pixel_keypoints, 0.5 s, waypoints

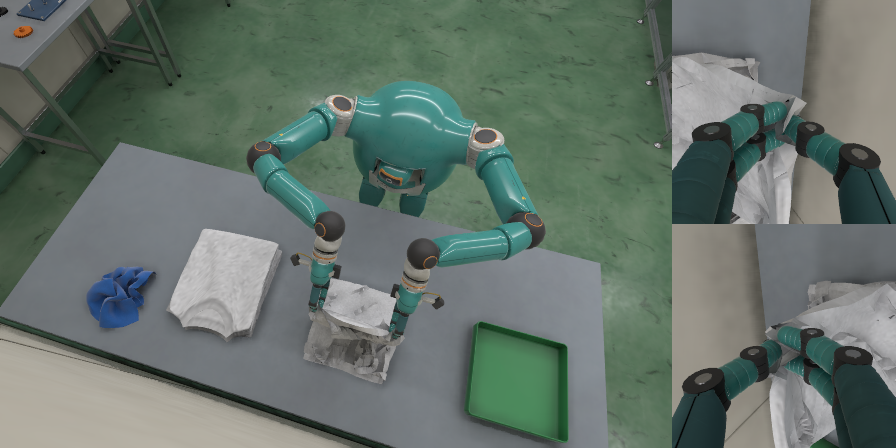R -53 210 981, -17 87 46, 22 -42 88, 0, tips 0 -10 146, 12 3 147, -12 5 147. L 153 271 950, -18 87 46, -23 42 -88, 0, tips 0 7 146, 12 -6 148, -12 -4 147. Base. Camera 1218, 1 -47 -88

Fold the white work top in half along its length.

R492522479484585481486578481t500522488i500483491m500483492 L581563480567625481568618482t500476486i500520489m500518491 B500500500
